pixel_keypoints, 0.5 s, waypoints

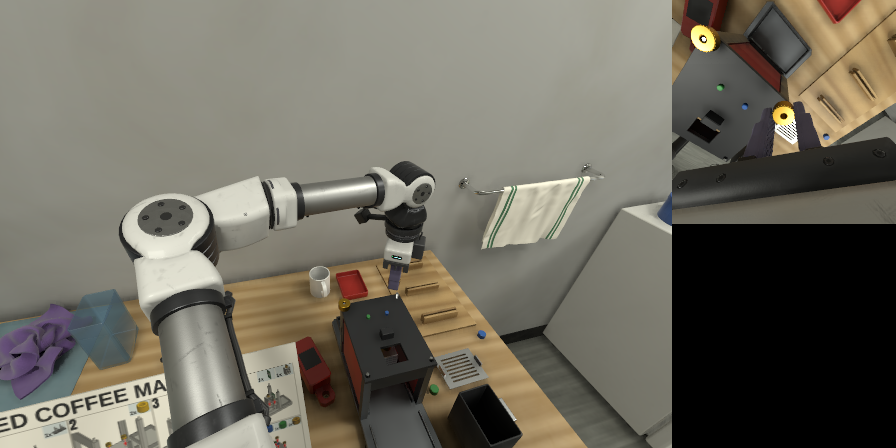R 125 116 635, 0 82 57, 31 -55 78, 24. Base. Camera 679, 0 -82 -57

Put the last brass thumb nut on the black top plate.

R571522501562594513563582486 B500500500
